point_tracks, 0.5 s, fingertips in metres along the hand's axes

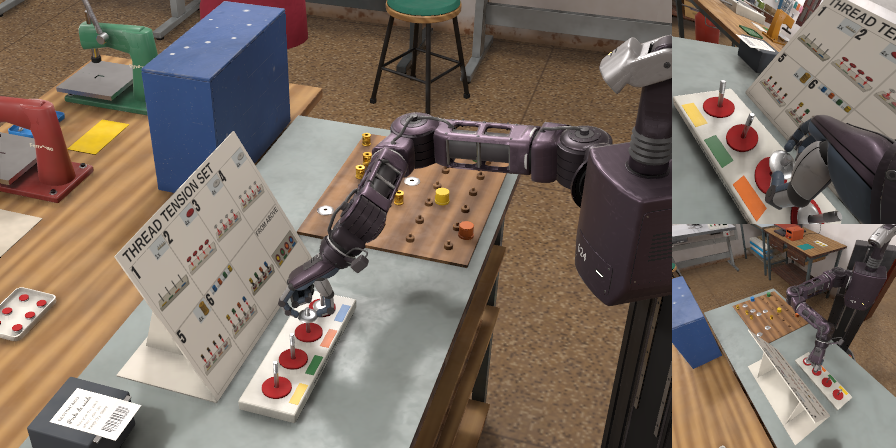R -49 162 1650, 1 92 38, -100 2 0, 19, tips 14 18 91, 14 60 92, 5 38 53, -8 36 47, -19 35 43. Base. Camera 1127, -2 -82 -57
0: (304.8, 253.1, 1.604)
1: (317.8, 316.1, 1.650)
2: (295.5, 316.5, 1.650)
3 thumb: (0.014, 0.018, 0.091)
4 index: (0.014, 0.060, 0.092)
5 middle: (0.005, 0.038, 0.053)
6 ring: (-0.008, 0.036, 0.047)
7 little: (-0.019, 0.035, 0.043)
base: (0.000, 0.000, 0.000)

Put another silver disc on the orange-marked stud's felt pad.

0: (304.6, 268.4, 1.623)
1: (318.2, 330.3, 1.668)
2: (294.9, 330.7, 1.668)
3 thumb: (0.013, 0.015, 0.091)
4 index: (0.014, 0.062, 0.092)
5 middle: (0.005, 0.037, 0.054)
6 ring: (-0.008, 0.036, 0.048)
7 little: (-0.018, 0.035, 0.044)
